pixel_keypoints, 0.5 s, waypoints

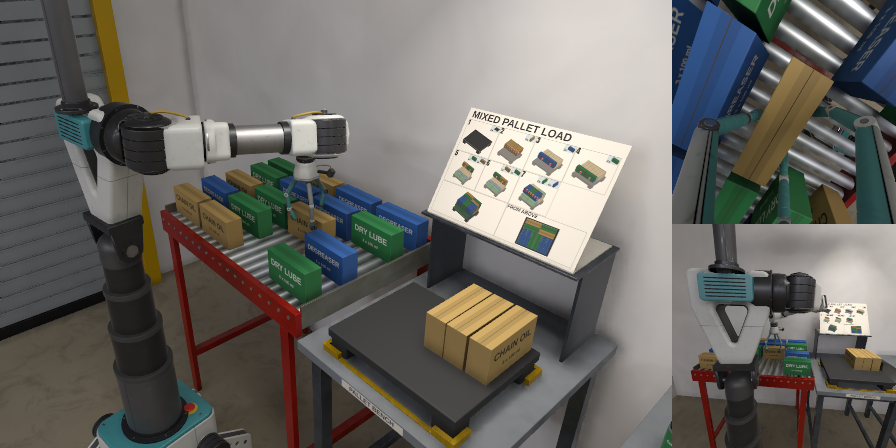R -88 -16 1722, 2 88 47, -75 32 -57, 77, tips 0 -41 203, 42 22 199, -40 23 199. Base. Camera 1674, 0 -89 -46

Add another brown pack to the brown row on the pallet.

R469388469481437468460448471t500513499i495502501m499498501
